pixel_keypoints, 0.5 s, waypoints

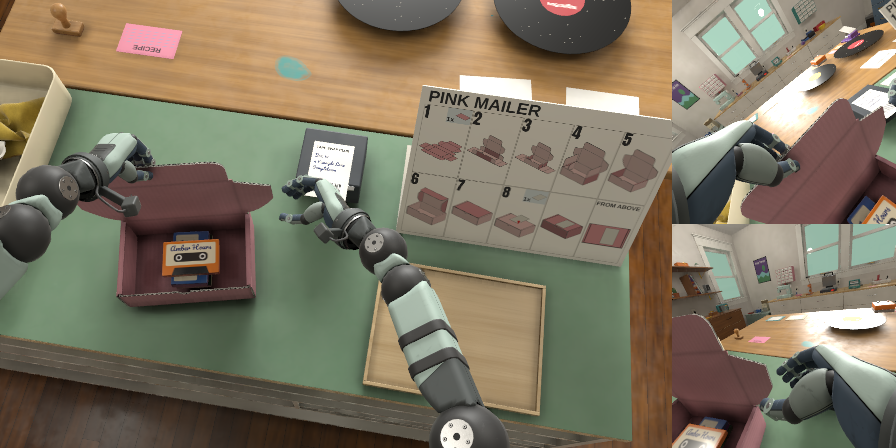R -79 -34 1023, -86 11 49, 10 -92 38, 35, tips 13 16 105, 17 63 105, 3 63 105, -10 64 102. L -287 -80 949, 25 28 93, -10 96 -26, 0, tips 14 -35 104, 18 -45 105, 1 -42 104, -11 -40 101. Base. Camera 1100, 1 -38 -92

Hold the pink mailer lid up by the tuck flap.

R515453500449493499453444501t500500500i500500500m500499500r500500500 L261421496310447503311428499t502468481i498521489m502508495r501503498
